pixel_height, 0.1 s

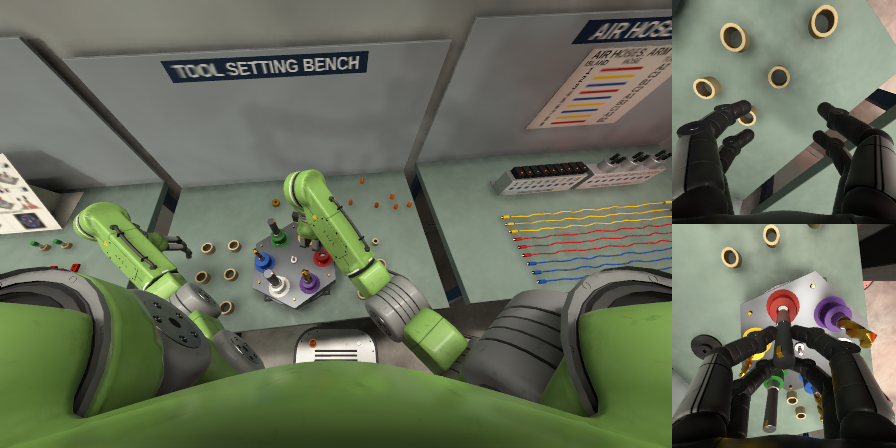R -65 637 307, 0 100 0, -26 0 -97, 10, tips 18 -13 146, 18 13 146, -18 7 143, -18 -4 142. L -534 696 260, 0 100 0, -71 0 -71, 71, tips 18 43 146, 18 -43 147, -18 -43 147, -18 43 147. Base. Head 0 60. Camera 857, 0 87 50, 100 0 0

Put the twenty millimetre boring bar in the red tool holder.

R315240210500500500490t500517492i500474487m500484491r500516492 L172260161500500500501i500500500m500500500r500500500 B500500500
